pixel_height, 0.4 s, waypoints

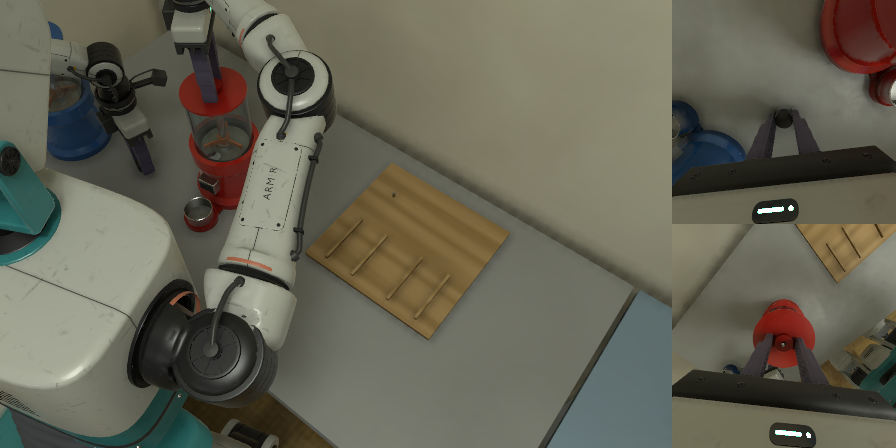R -213 728 776, 0 100 0, 0 0 -100, 43. L -402 980 816, 0 100 0, 60 0 -80, 31. Base. Camera 996, 0 83 56, 100 0 0

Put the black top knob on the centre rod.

R211081273500500500507 L141159021500500500469 B500500500
